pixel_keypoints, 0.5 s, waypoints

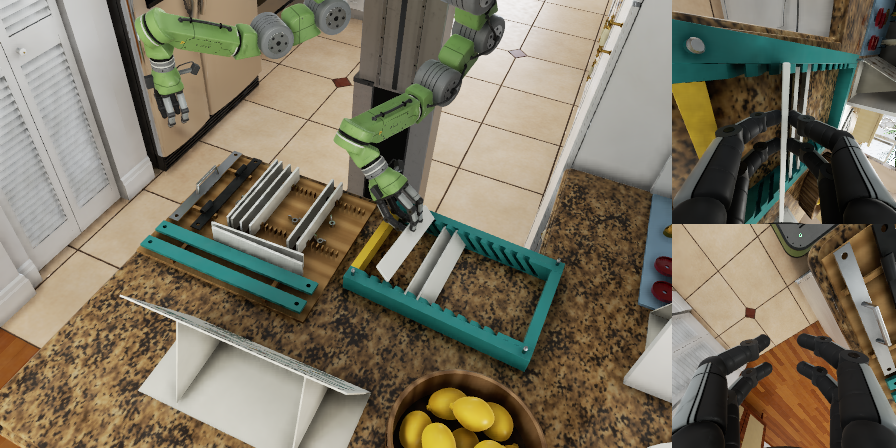R -438 -291 1534, -3 69 72, 53 62 -58, 29, tips 18 -23 147, 18 23 147, -18 23 147, -18 -22 146. L 183 -3 1368, 57 79 23, 63 -23 -74, 1, tips 18 9 146, 18 -9 146, -18 -9 147, -18 9 147. Base. Camera 1053, 3 -69 -72

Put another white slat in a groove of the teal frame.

R330280500i500500500m500500500r500500500 L553455502583510508578512504t500487494i500519491m500521489r500480490 B500500500
